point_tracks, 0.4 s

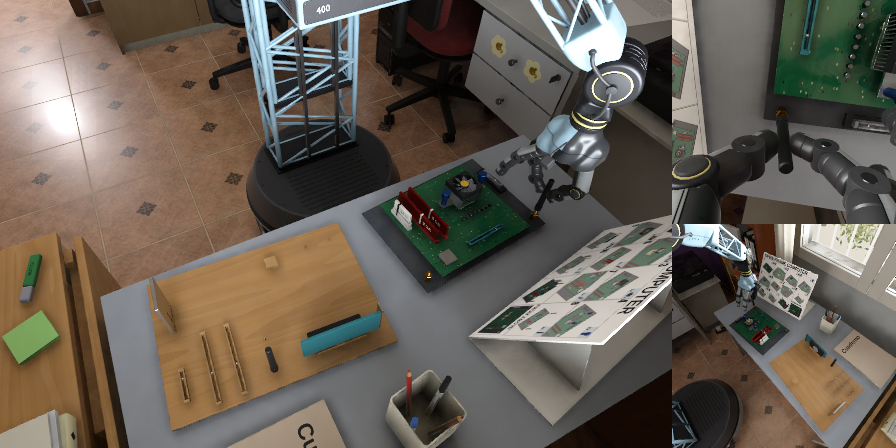R 435 -72 934, 0 59 81, -60 -65 47, 6, tips 0 -16 175, 30 94 176, 0 14 178, -30 94 176. Camera 1552, -1 -61 -79
0: (571.8, 145.1, 0.837)
1: (552.2, 191.7, 0.928)
2: (541.9, 183.9, 0.940)
3: (0.000, -0.016, 0.175)
4: (0.030, 0.094, 0.176)
5: (0.000, 0.014, 0.178)
6: (-0.030, 0.094, 0.176)

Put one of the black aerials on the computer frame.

0: (572.0, 147.2, 0.839)
1: (550.6, 192.2, 0.931)
2: (542.7, 186.2, 0.941)
3: (0.000, -0.005, 0.171)
5: (0.000, -0.003, 0.171)
6: (-0.030, 0.094, 0.177)
